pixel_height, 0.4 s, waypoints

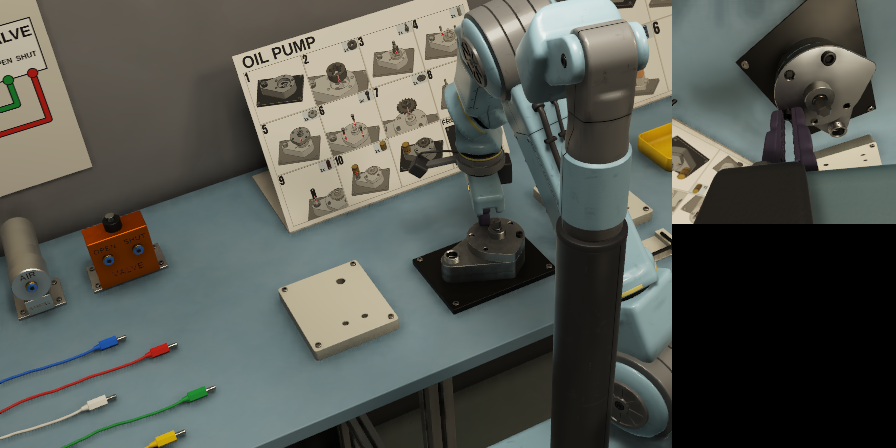R 115 898 1142, 1 100 0, 3 0 -100, 8. Camera 972, -7 61 79, 99 12 0

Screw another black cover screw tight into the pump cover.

R484211074501601500492
